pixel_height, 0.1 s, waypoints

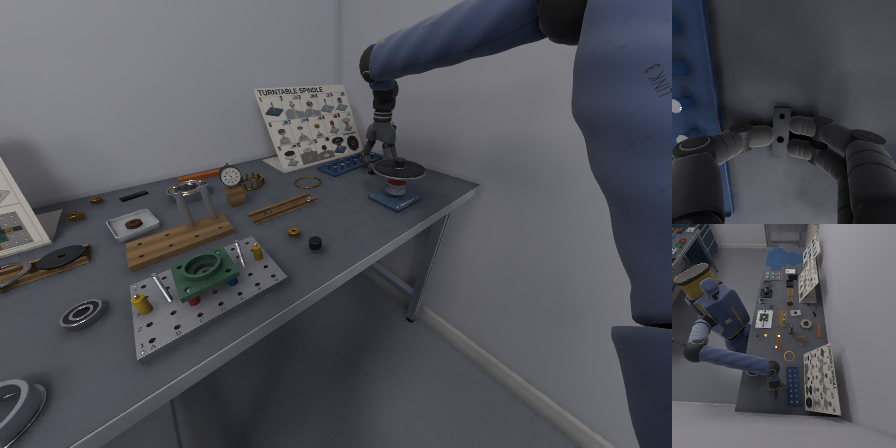R 153 314 804, 0 100 0, 67 0 -74, 15, tips 0 -23 158, 15 15 160, -15 14 160. Base. Head -3 34. Camera 316, 0 56 83, 100 0 0

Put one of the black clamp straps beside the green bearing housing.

R376169010500500500485t500504499i500496499m500497499 B500500499
